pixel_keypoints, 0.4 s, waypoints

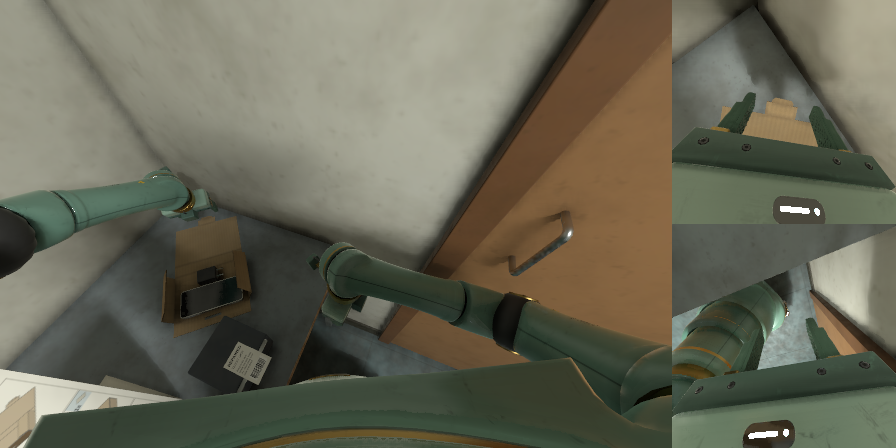R 18 199 580, 0 59 81, 46 -72 52, 59. L -419 -38 754, -16 18 97, 94 -28 20, 76. Base. Head -5 54. Camera 1433, 0 -59 -81

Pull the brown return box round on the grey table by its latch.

R508595500499646500513602500 L352476539384484532353497533
